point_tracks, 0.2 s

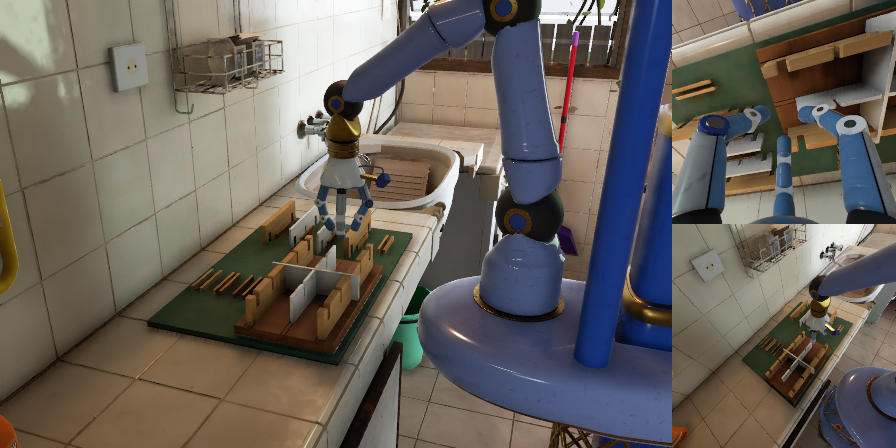R 13 5 1226, 0 92 39, -90 17 -40, 37, tips 0 -27 147, 23 14 146, -23 14 146. Base. Camera 592, 0 -92 -38
0: (342.1, 168.1, 1.179)
1: (354.2, 223.3, 1.237)
2: (328.5, 228.1, 1.215)
3: (0.000, -0.027, 0.147)
4: (0.023, 0.014, 0.146)
5: (-0.023, 0.014, 0.146)
base: (0.000, 0.000, 0.000)

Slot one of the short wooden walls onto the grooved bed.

0: (345.3, 162.9, 1.211)
1: (358.0, 217.7, 1.266)
2: (331.3, 220.6, 1.251)
5: (-0.022, 0.014, 0.146)
